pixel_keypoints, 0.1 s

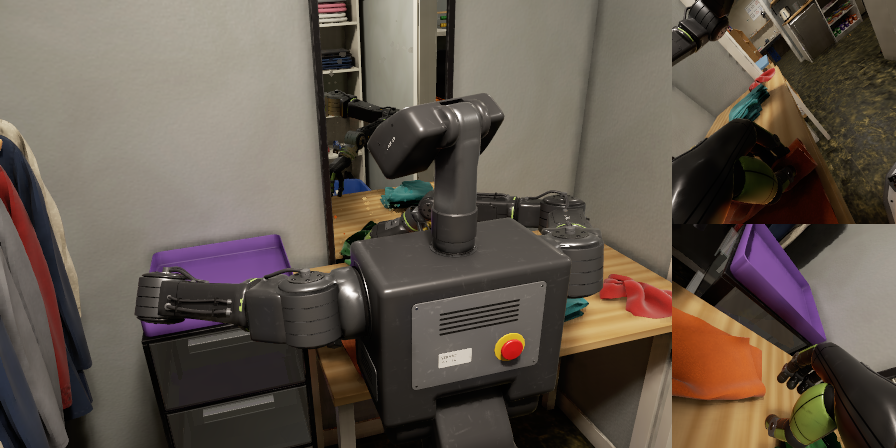R 122 98 1391, -8 77 64, -99 -15 7, 40, tips 15 20 124, 21 74 126, 4 75 125, -12 75 122, -27 77 109. L 110 299 1140, 34 84 43, -91 40 -7, 0, tips 20 -48 121, 23 -60 126, 4 -53 124, -13 -51 121, -28 -53 109. Base. Camera 1580, -6 -92 -40

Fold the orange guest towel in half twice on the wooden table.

R550502500555555500531550500t500500500i500500500m500500500r500500500l500500500 L524650504539711504547706504t499477487i497522491m501505497r500500500l500500500 B500500500
